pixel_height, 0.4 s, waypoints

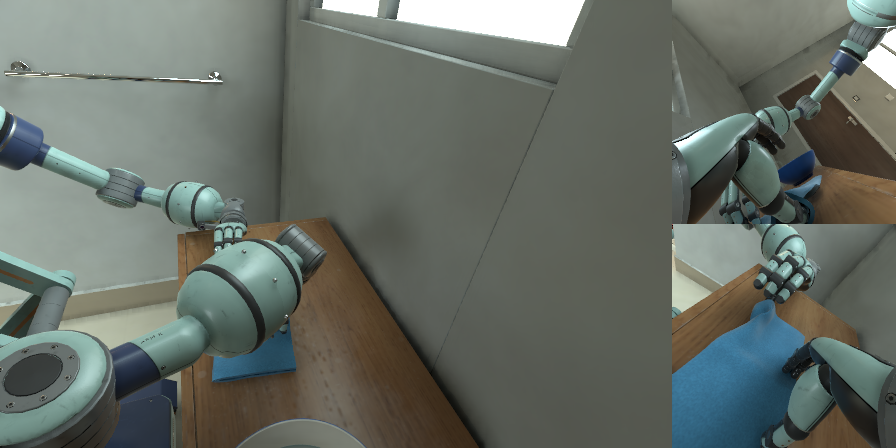R -54 520 482, 4 99 -13, -27 14 95, 80, tips 15 0 124, 21 94 126, 4 94 125, -13 95 121. L -180 490 553, 18 50 -85, -11 87 48, 80, tips 15 1 125, 21 -94 125, 4 -94 125, -13 -94 122. Camera 548, 6 53 84, 99 -11 0

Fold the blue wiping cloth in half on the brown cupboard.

R279309027500500500499t500500500i501501500m500501500 L231273059502500500499i500500500m500500500r500500500
